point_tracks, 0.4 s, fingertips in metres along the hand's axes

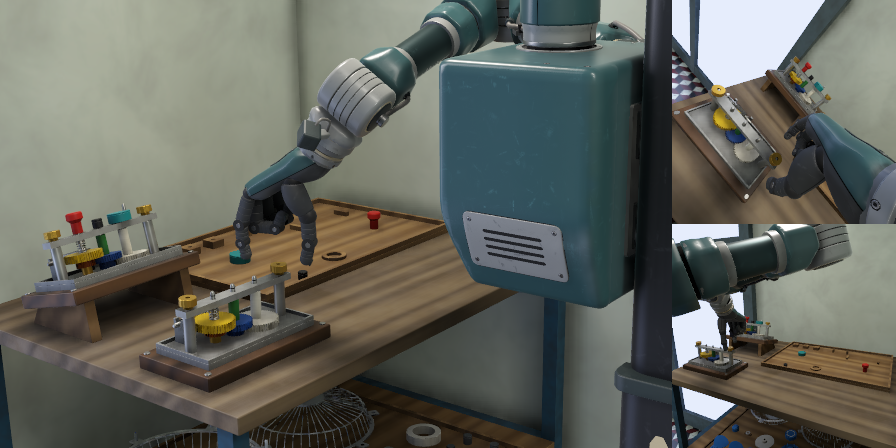R -73 35 1394, 3 96 27, -93 -8 36, 44, tips 15 8 124, 15 90 125, 6 43 75, -10 40 66, -22 39 59. Camera 518, -3 -96 -27
0: (272.1, 156.8, 1.361)
1: (299.7, 253.3, 1.382)
2: (253.2, 248.9, 1.405)
3 thumb: (0.015, 0.008, 0.124)
4 index: (0.015, 0.090, 0.125)
5 middle: (0.006, 0.043, 0.075)
6 ring: (-0.010, 0.040, 0.066)
7 little: (-0.022, 0.039, 0.059)

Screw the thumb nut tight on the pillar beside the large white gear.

0: (272.4, 165.1, 1.365)
1: (292.1, 260.6, 1.389)
2: (262.5, 257.2, 1.407)
3 thumb: (0.015, 0.023, 0.124)
4 index: (0.015, 0.074, 0.125)
5 middle: (0.006, 0.043, 0.074)
7 little: (-0.021, 0.039, 0.059)
